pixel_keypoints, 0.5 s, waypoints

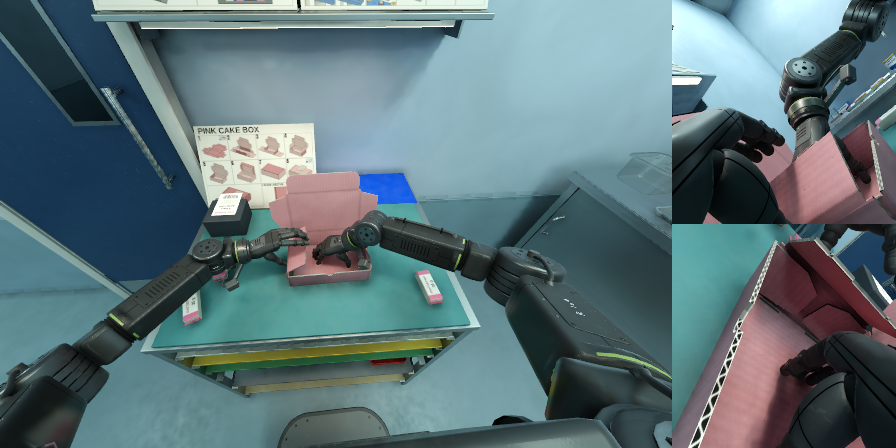R -12 117 677, -1 64 77, -98 -14 10, 81, tips 13 -10 102, 18 81 107, 3 90 105, -10 90 102, -24 88 86. L -110 77 607, 71 29 64, -64 65 40, 81, tips 13 11 103, 18 -88 105, 3 -89 105, -11 -89 103, -23 -88 86. Base. Head -5 46. Camera 1453, 0 -69 -72

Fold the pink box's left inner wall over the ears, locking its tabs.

R495526515510563512481556512t500503501i501510497m500499500r500499500l500500501 L417525503449557502469523502t501495501i500500500m500500500r500500500l500500500 B500500500 E499500
